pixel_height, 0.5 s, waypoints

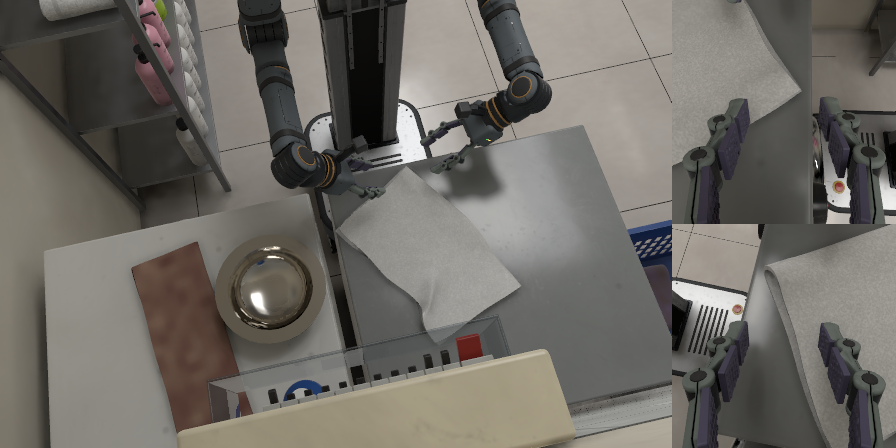R 8 1125 519, 61 76 23, 38 -3 -92, 56. L 144 1125 572, -73 64 -21, -26 2 96, 56. Camera 1196, -5 94 35, 100 6 0

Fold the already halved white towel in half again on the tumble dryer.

R351210051489463511500 L407166051487486518500
